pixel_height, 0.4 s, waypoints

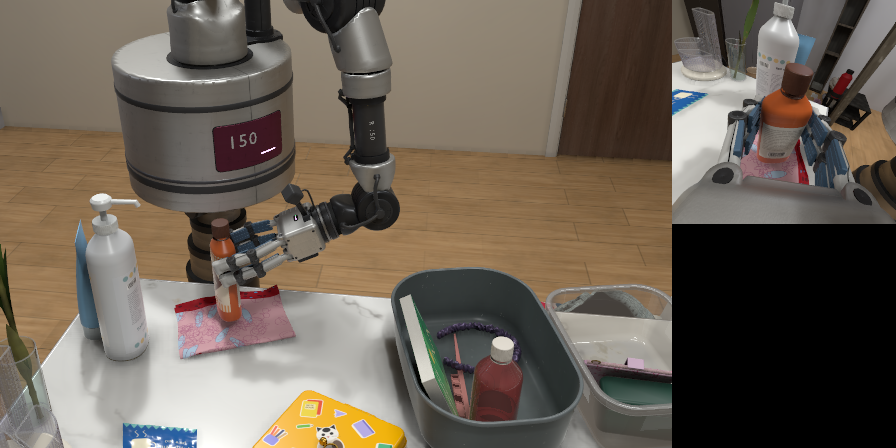R -178 658 1016, -93 32 -15, -16 1 99, 62. Camera 788, 0 50 86, 100 0 0

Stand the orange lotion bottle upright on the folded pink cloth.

R227263121500500500488
